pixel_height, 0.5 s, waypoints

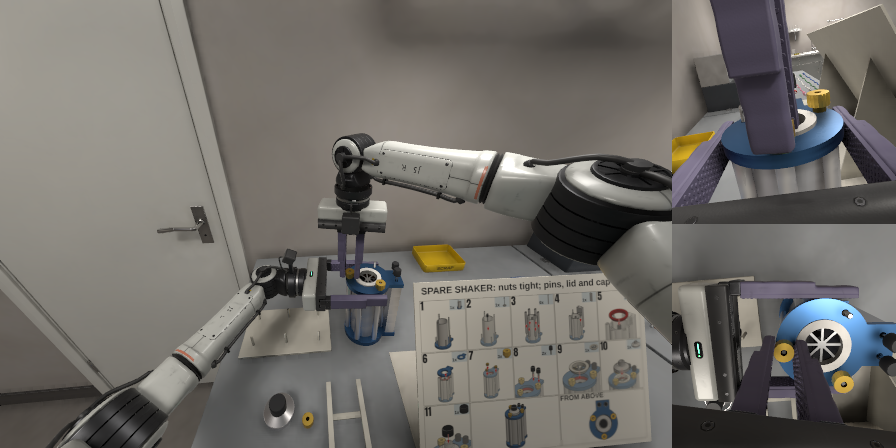R 32 341 398, 0 100 0, 99 0 -14, 20. L 95 374 398, 100 0 1, 1 0 -100, 100. Base. Camera 538, 0 48 88, 100 0 0

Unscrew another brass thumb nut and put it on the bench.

R349270197500444500515 L376281163501500500490 B500500500
